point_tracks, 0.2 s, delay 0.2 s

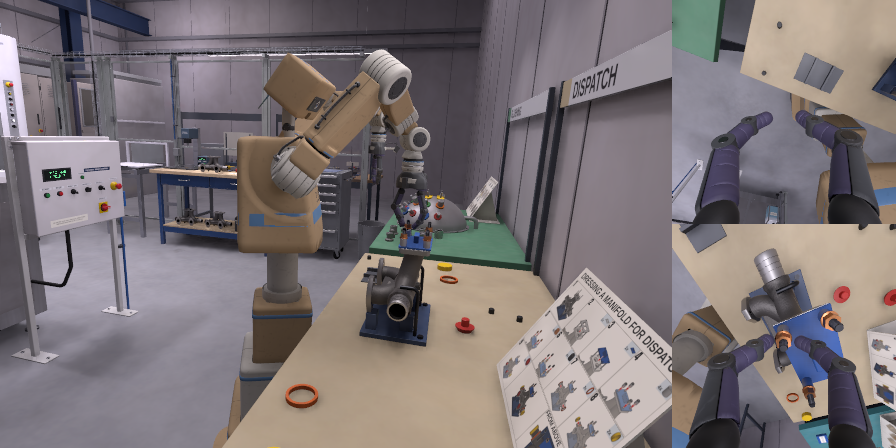R 208 -3 1160, -3 98 22, 76 17 -63, 24, tips 0 -20 146, 0 20 147. L 158 -174 1595, -4 98 22, 16 22 -96, 26, tips 0 22 146, 0 -21 147. Base. Camera 523, 4 -98 -22
0: (410.5, 180.2, 1.134)
1: (400.9, 220.6, 1.174)
2: (414.2, 223.1, 1.146)
3: (0.000, -0.020, 0.146)
4: (0.000, 0.020, 0.147)
10: (376.8, 148.1, 1.569)
11: (376.4, 179.6, 1.573)
12: (373.5, 178.2, 1.617)
13: (0.000, 0.022, 0.146)
14: (0.000, -0.021, 0.147)
base: (0.000, 0.000, 0.000)

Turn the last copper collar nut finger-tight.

0: (410.5, 180.1, 1.134)
1: (404.2, 221.3, 1.165)
2: (410.7, 222.4, 1.154)
3: (0.000, -0.012, 0.145)
4: (0.000, 0.011, 0.145)
10: (376.7, 148.0, 1.569)
11: (376.4, 179.6, 1.573)
12: (373.4, 178.2, 1.617)
